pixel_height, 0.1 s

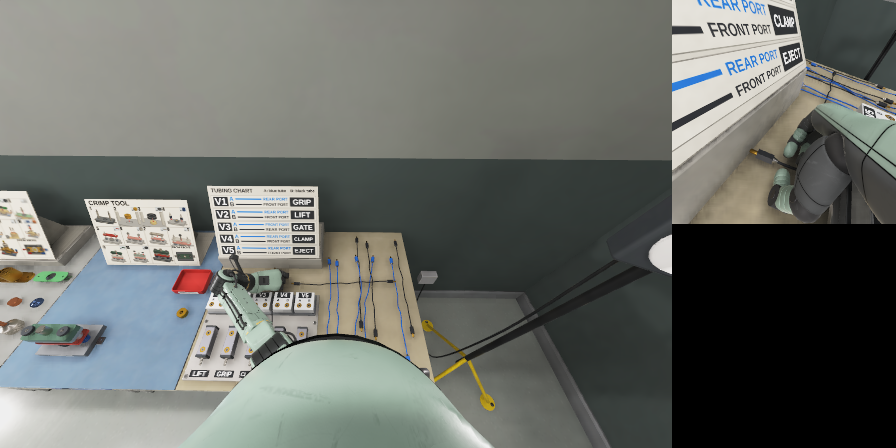R -263 904 473, -5 93 37, 99 0 14, 9, tips 22 36 129, 23 77 131, 8 53 89, -13 49 80. Base. Head 0 49. Camera 903, 0 75 66, 100 0 0

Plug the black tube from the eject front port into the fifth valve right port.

R274279000500500500501t500500500i500500500m500500500r500500500 B500500500
